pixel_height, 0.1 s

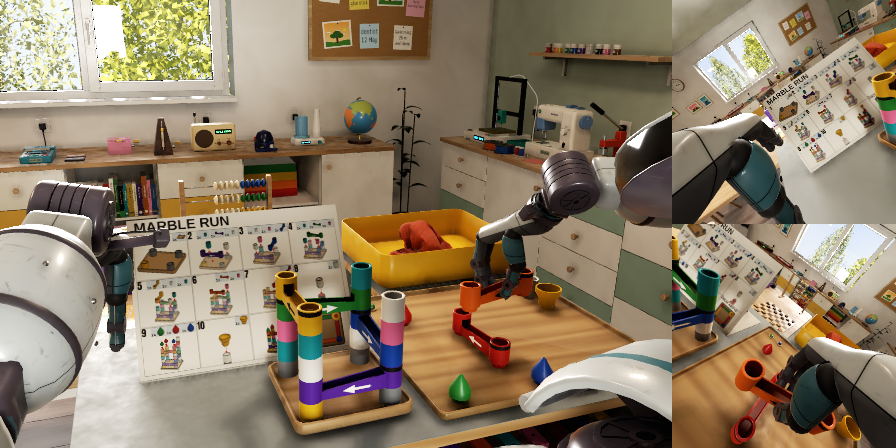R 312 454 1085, 0 100 -1, -54 1 84, 19, tips 22 39 153, 34 79 154, 9 78 154. L -327 398 853, -5 98 20, 24 21 -95, 119, tips 22 14 152, 30 -130 154, 6 -130 154. Camera 604, 0 29 96, 100 -1 0

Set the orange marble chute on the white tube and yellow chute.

R468276176501505500485t502523492i498488496m499488495 L118308205500500500500
